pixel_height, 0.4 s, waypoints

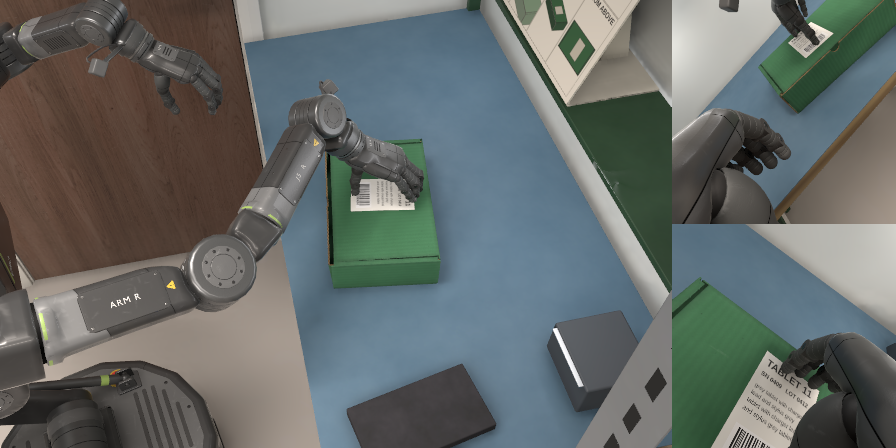R 45 952 838, 1 100 1, 100 -1 4, 87, tips 15 -3 124, 21 96 125, 4 102 125, -13 97 122, -27 96 107. L -306 883 992, 14 99 -2, -98 14 13, 60, tips 15 -9 125, 21 -84 126, 4 -84 125, -13 -85 122, -27 -87 109. Base. Camera 1036, -3 78 62, 100 4 0

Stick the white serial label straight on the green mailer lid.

R383171128500500502497t500500500i500500500m500494501r500500500l500501500 L193106153500500500501t500500500i500500500m500500500r500500500 B500500500
